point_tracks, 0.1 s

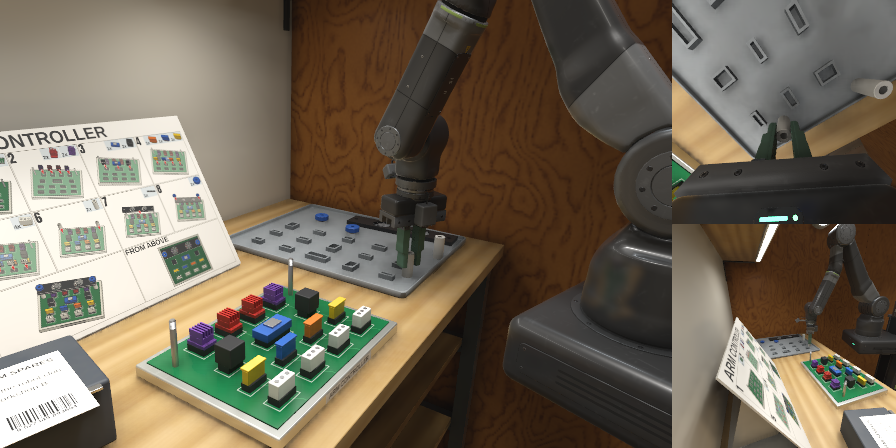R 132 64 883, -4 95 32, 88 -12 46, 18. Base. Camera 375, 4 -95 -32
0: (413.8, 194.1, 0.845)
1: (399.2, 259.8, 0.875)
2: (416.3, 256.5, 0.892)
base: (0.000, 0.000, 0.000)

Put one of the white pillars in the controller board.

0: (414.4, 183.1, 0.837)
1: (403.7, 249.0, 0.871)
2: (412.7, 247.4, 0.880)
